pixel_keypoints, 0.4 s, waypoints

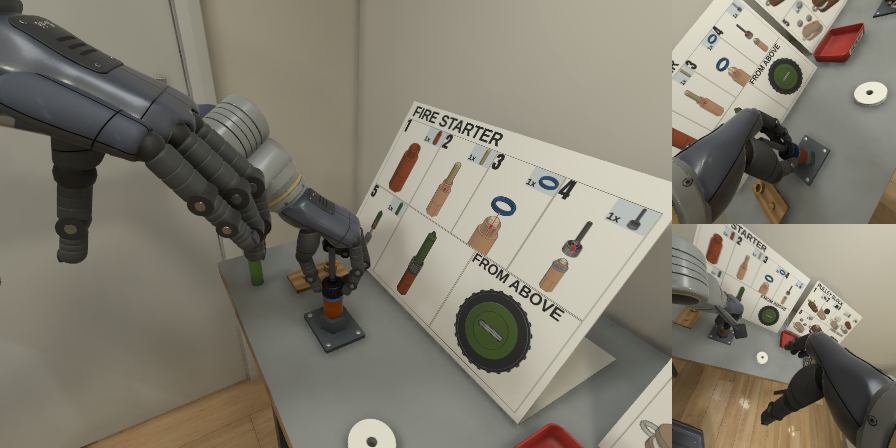R -117 9 256, 1 86 51, 98 -11 17, 96, tips 15 -12 123, 21 106 124, 4 106 125, -13 107 122, -28 104 102. L -4 82 518, 1 86 51, -100 0 2, 22, tips 18 -27 124, 23 -65 125, 5 -63 125, -10 -43 56, -22 -42 51. Camera 421, -1 -86 -51

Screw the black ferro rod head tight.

R274230499238532500415503500 L493474500488586502502588499t490470488i499516495m501512495r500500500l500500500
